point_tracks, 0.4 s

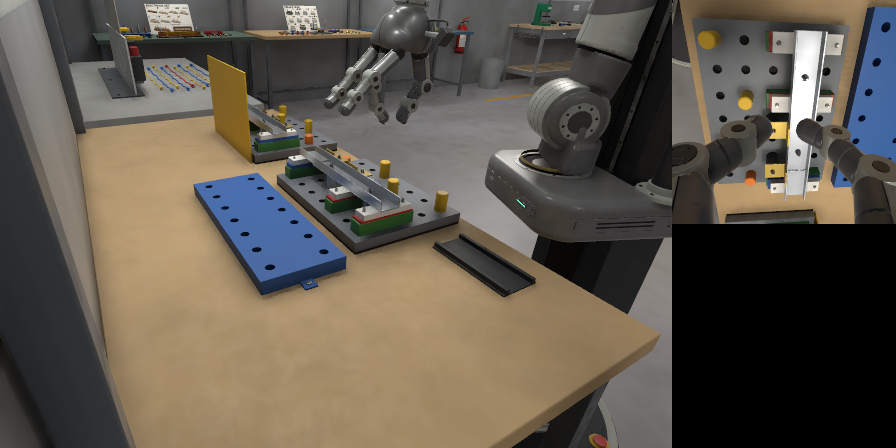R 108 -210 782, -11 89 45, -86 14 -49, 20, tips 0 -23 176, 30 124 157, 0 21 178, -30 122 159. Base. Camera 1282, 3 -87 -48
0: (404.3, 40.7, 0.728)
1: (401.1, 110.2, 0.792)
2: (383.9, 110.4, 0.772)
3: (0.000, -0.023, 0.176)
4: (0.030, 0.124, 0.157)
5: (0.000, 0.021, 0.178)
6: (-0.030, 0.122, 0.159)
base: (0.000, 0.000, 0.000)

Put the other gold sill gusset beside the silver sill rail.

0: (407.5, 40.1, 0.723)
1: (404.6, 110.3, 0.785)
2: (387.4, 110.6, 0.766)
6: (-0.030, 0.126, 0.156)
